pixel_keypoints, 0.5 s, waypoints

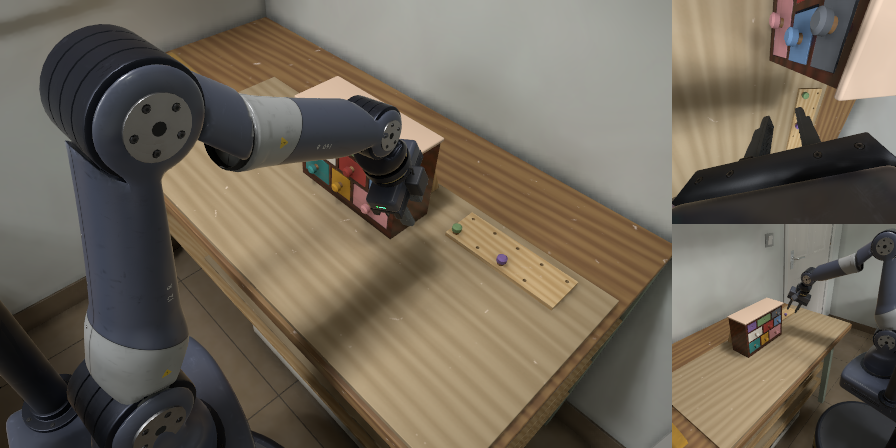R 124 -27 847, 37 44 82, 34 -88 32, 34. Base. Camera 747, 1 -69 -72

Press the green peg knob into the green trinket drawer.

R640424589608489588630469585 B500500500
